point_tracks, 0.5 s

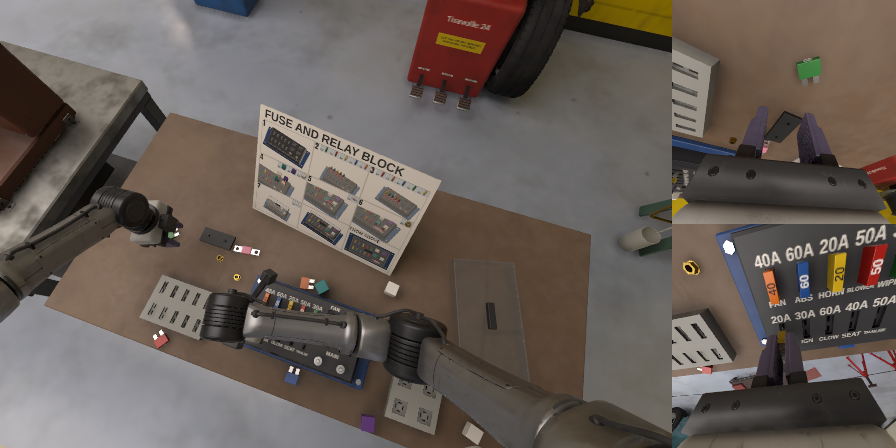R -184 220 696, 0 36 93, 95 30 -12, 8. L -407 26 789, 10 34 93, -1 -94 35, 38. Base. Head -11 69. Camera 1660, 0 -36 -93
0: (234.9, 319.3, 0.584)
1: (245.1, 321.6, 0.697)
2: (256.8, 325.9, 0.694)
10: (138.0, 215.8, 0.677)
11: (172.9, 222.4, 0.799)
12: (168.9, 244.8, 0.779)
base: (0.000, 0.000, 0.000)
head: (-0.197, 1.199)

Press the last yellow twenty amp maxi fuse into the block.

0: (234.8, 319.3, 0.584)
1: (246.6, 322.2, 0.697)
2: (255.0, 325.3, 0.694)
10: (143.6, 206.6, 0.716)
11: (166.2, 216.3, 0.838)
12: (172.7, 235.0, 0.819)
head: (-0.198, 1.199)
